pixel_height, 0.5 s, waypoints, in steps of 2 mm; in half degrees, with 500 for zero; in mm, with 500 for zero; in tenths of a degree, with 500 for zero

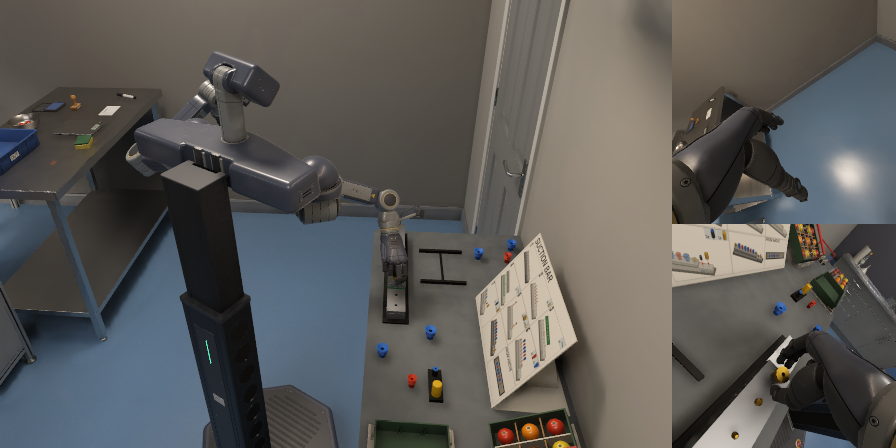R 171 1091 1312, -1 100 1, 17 1 -99, 33, tips 15 23 124, 24 71 126, 6 71 126, -10 41 65, -22 40 58. L -399 839 1808, 0 100 0, -1 0 -100, 96, tips 15 12 123, 21 -106 124, 4 -106 125, -13 -107 122, -28 -104 102. Base. Camera 2023, -1 56 83, 100 2 0

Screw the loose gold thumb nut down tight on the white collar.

R396274466501394500501t500500500i500500500m500501500r500499501l501499502 L230136592 B500500500
